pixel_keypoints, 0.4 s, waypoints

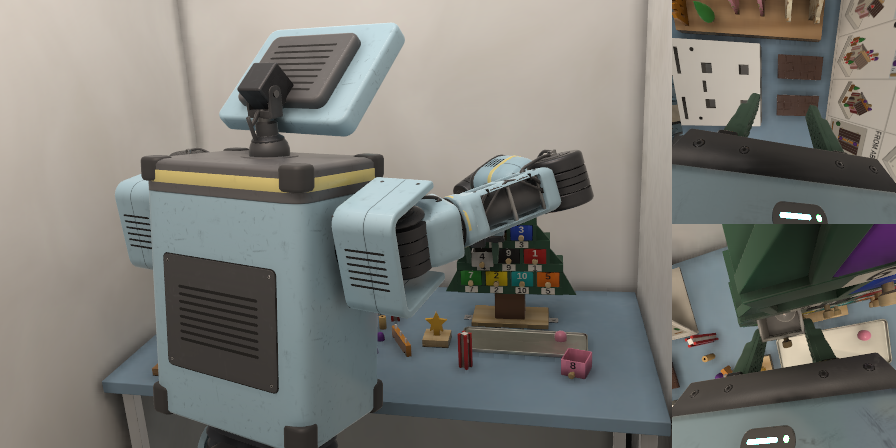R 343 78 1698, 21 72 66, 95 0 -31, 49. L -95 93 1732, -20 89 40, 44 -28 85, 62. Base. Camera 765, -8 -96 -28

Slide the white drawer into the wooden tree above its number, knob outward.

R640492504631547503658546504 L469490500 B500500500
